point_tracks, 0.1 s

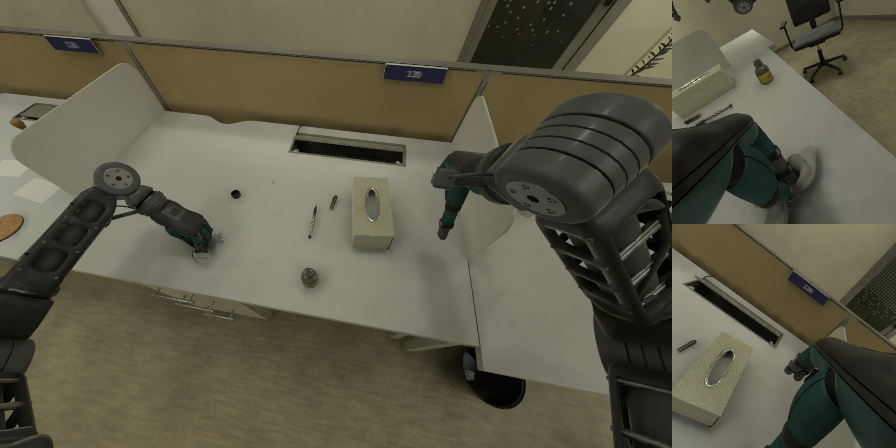R 186 -36 397, 0 52 85, 18 -84 52, 96, tips 15 -12 123, 21 106 124, 4 106 125, -13 107 122. L -373 60 613, -2 63 77, -98 -15 10, 0, tips 15 -38 126, 22 -51 126, 4 -49 126, -12 -47 122. Base. Head 10 58. Camera 1320, 0 -52 -85
0: (476.4, 148.0, 0.294)
1: (442.4, 230.9, 0.367)
2: (438.0, 178.7, 0.427)
3: (0.015, -0.012, 0.123)
4: (0.021, 0.106, 0.124)
5: (0.004, 0.106, 0.125)
6: (-0.013, 0.107, 0.122)
10: (175.1, 216.0, 0.520)
11: (195.1, 244.4, 0.613)
12: (201.9, 245.5, 0.612)
13: (0.015, -0.038, 0.126)
14: (0.022, -0.051, 0.126)
15: (0.004, -0.049, 0.126)
16: (-0.012, -0.047, 0.122)
base: (0.000, 0.000, 0.000)
head: (0.176, 1.019)

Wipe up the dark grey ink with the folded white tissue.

0: (476.5, 148.0, 0.294)
1: (442.4, 230.9, 0.367)
2: (438.0, 178.7, 0.427)
10: (176.8, 215.9, 0.521)
11: (196.5, 244.2, 0.615)
12: (203.3, 245.3, 0.613)
13: (0.016, -0.049, 0.122)
14: (0.021, -0.043, 0.124)
15: (0.004, -0.046, 0.124)
